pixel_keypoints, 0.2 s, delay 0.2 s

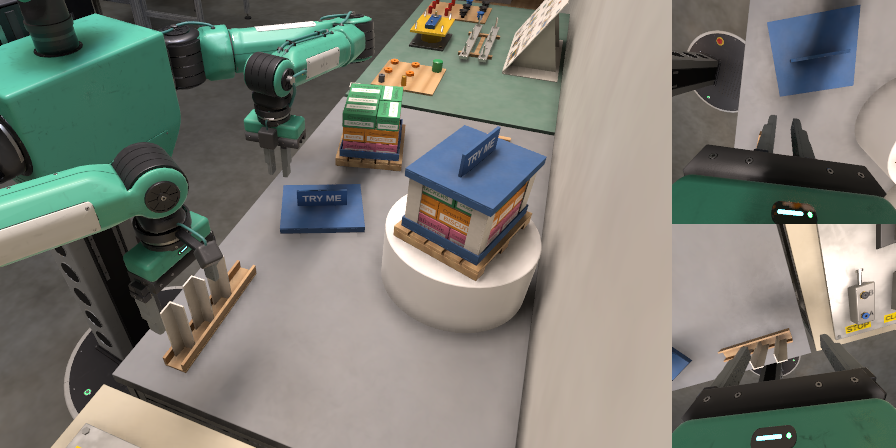R -218 106 718, 0 76 65, -50 57 -66, 103. L -119 -115 1037, 1 74 67, 95 20 -23, 22. Base. Camera 778, 0 -75 -66

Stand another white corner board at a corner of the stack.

R331517500 L400385419418467424399460425 B500500500
